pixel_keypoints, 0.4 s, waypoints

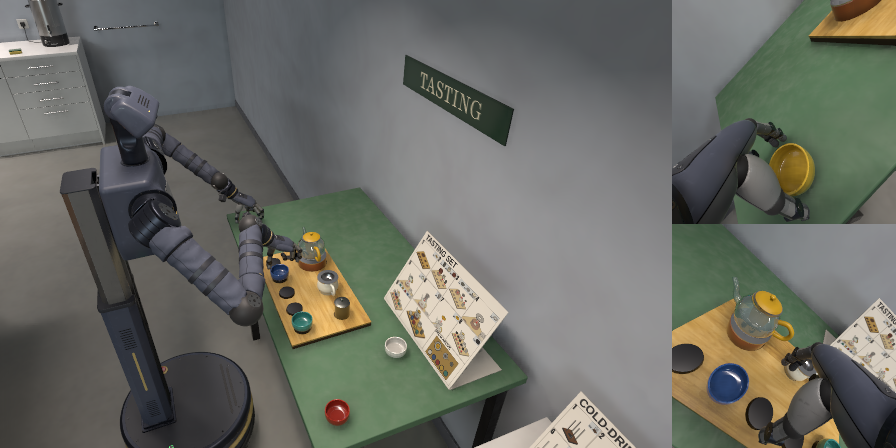R -186 133 1650, 0 83 56, 89 -26 37, 87, tips 15 -4 125, 23 98 126, 7 97 126, -10 40 66, -22 39 60. L -385 -18 2073, 1 83 56, -99 7 -10, 87, tips 15 5 125, 24 -98 125, 6 -97 126, -10 -40 66, -21 -39 59. Base. Camera 1186, 0 -83 -56

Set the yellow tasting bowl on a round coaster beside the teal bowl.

R456541456445589458472576457i500500500m500500500r500500500l500500500 L410460502405496502422493501t500485500i500517500m500517500r500500500l501500500
